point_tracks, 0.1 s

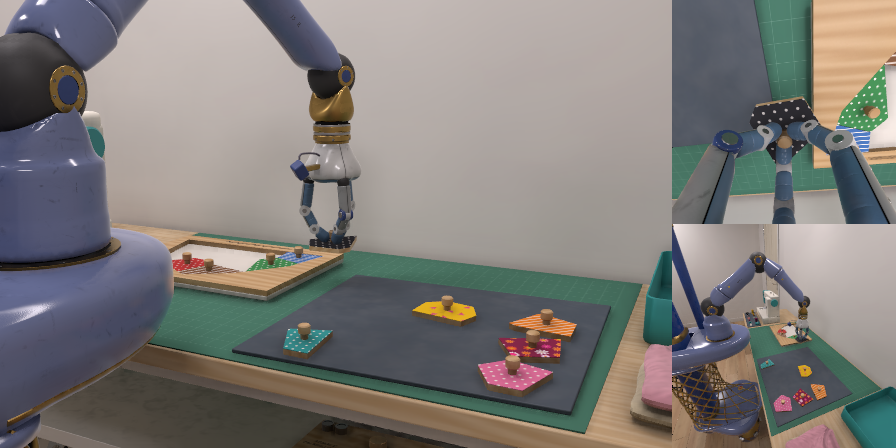R -5 16 1206, 1 98 21, -45 -18 88, 10, tips 0 -12 146, 11 6 146, -13 7 146. Base. Camera 346, -1 -98 -20
0: (331.3, 159.2, 1.182)
1: (336.4, 234.5, 1.193)
2: (328.2, 231.0, 1.220)
3: (0.000, -0.012, 0.146)
4: (0.011, 0.006, 0.146)
5: (-0.013, 0.007, 0.146)
base: (0.000, 0.000, 0.000)

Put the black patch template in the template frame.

0: (323.0, 158.2, 1.188)
1: (325.5, 232.7, 1.204)
2: (321.9, 230.2, 1.222)
3: (0.000, 0.003, 0.138)
4: (-0.007, -0.003, 0.134)
5: (0.007, -0.005, 0.134)
